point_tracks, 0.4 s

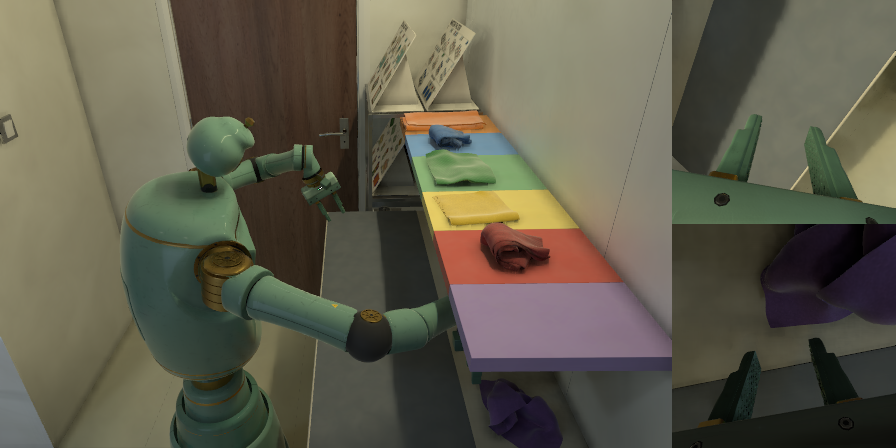R 323 342 1154, 13 87 48, -2 49 -87, 45. L -4 -34 1555, 45 78 43, -86 50 0, 40. Base. Camera 1767, -3 -87 -49
0: (472.6, 330.1, 1.096)
1: (469.6, 359.0, 1.182)
2: (475.8, 379.7, 1.126)
10: (316.0, 181.2, 1.503)
11: (325.5, 217.0, 1.555)
12: (342.1, 207.4, 1.555)
base: (0.000, 0.000, 0.000)

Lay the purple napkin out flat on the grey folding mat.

0: (482.0, 332.5, 1.096)
1: (476.8, 361.6, 1.182)
2: (483.3, 382.3, 1.125)
10: (316.0, 181.2, 1.503)
11: (325.6, 217.1, 1.555)
12: (342.1, 207.5, 1.555)
